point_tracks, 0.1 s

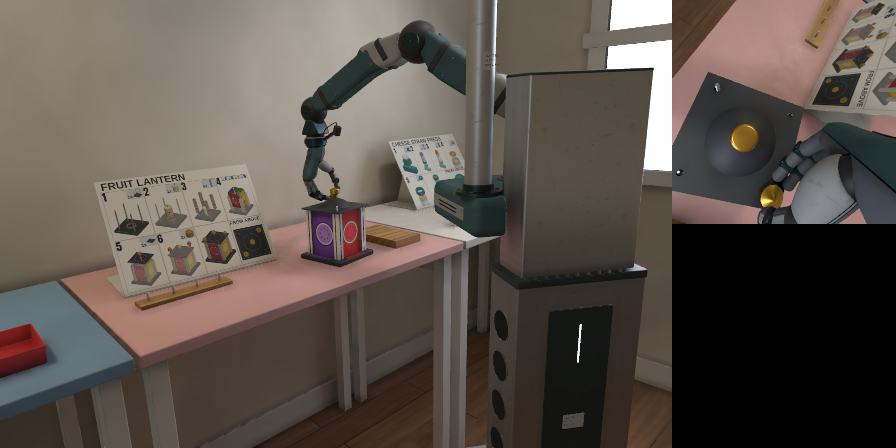R -15 -96 1473, 58 69 43, -70 69 -17, 29, tips 15 25 124, 21 69 126, 4 69 125. Base. Camera 437, -4 -97 -24
0: (305.0, 159.8, 1.422)
1: (335.7, 184.7, 1.477)
2: (324.0, 196.0, 1.469)
3: (0.015, 0.025, 0.124)
4: (0.021, 0.069, 0.126)
5: (0.004, 0.069, 0.125)
base: (0.000, 0.000, 0.000)

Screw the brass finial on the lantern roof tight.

0: (309.0, 161.1, 1.405)
1: (335.3, 185.2, 1.482)
2: (325.4, 197.0, 1.465)
